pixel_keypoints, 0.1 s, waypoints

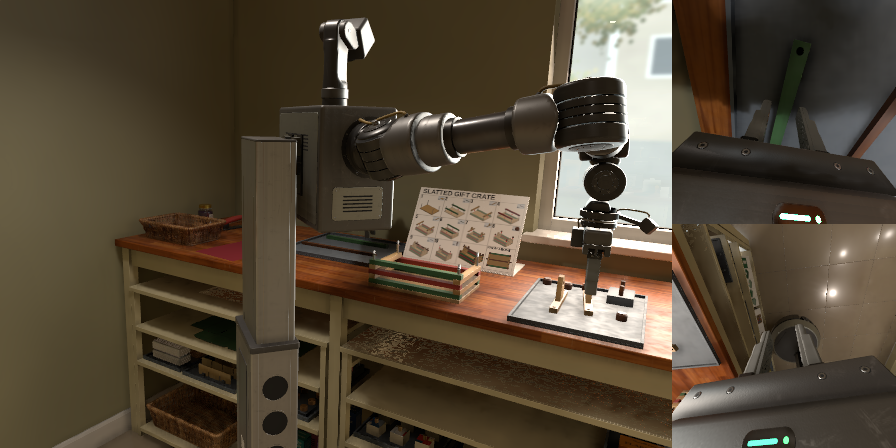R 504 122 1038, -3 98 19, -42 16 -89, 33. L 143 39 2201, 5 95 30, -55 28 -78, 36. Base. Camera 515, 3 -98 -19

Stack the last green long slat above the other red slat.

R759502499751585500752596500 L533476501 B500500500
